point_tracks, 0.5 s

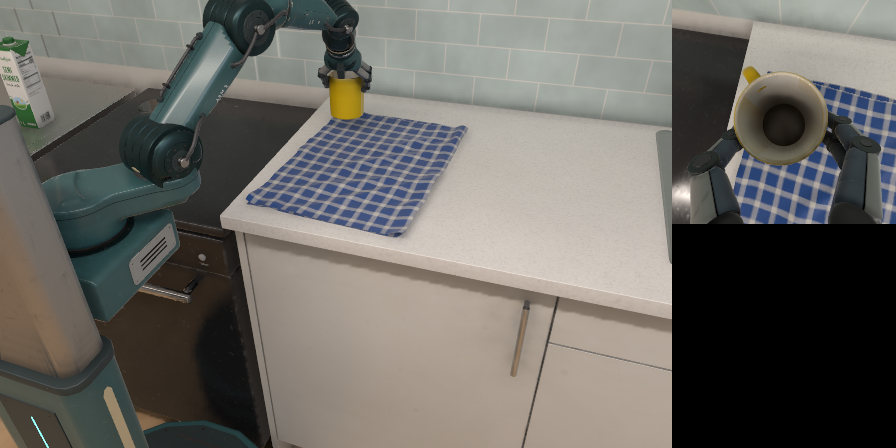R 24 -310 1318, 10 34 93, 99 5 -13, 69, tips 0 -44 122, 10 41 123, -10 37 123. Camera 699, -4 -81 -58
0: (340.7, 49.7, 1.206)
1: (326.1, 82.5, 1.323)
2: (365.8, 83.3, 1.312)
3: (0.000, -0.044, 0.122)
4: (0.010, 0.041, 0.123)
5: (-0.010, 0.037, 0.123)

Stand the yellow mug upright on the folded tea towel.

0: (360.6, 72.0, 1.194)
1: (350.3, 102.7, 1.313)
2: (383.6, 104.9, 1.298)
3: (0.000, -0.015, 0.119)
4: (0.010, 0.017, 0.120)
5: (-0.010, 0.018, 0.120)
